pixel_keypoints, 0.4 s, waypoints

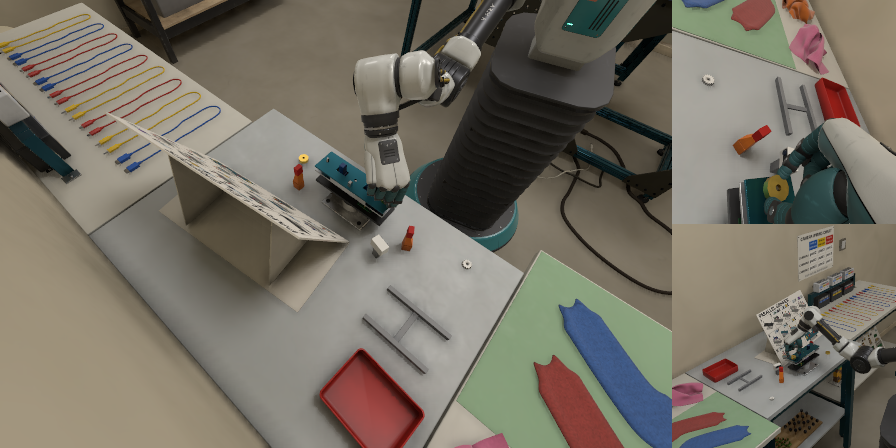R 105 -57 633, -2 49 87, 25 84 -47, 9, tips 15 29 124, 15 63 125, 7 44 64, -10 41 57, -21 41 52. Base. Camera 630, 2 -50 -87

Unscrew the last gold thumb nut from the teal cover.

R561399501550448504549469497t500495500i500506500m500500502r500499501l500499502 B500500500
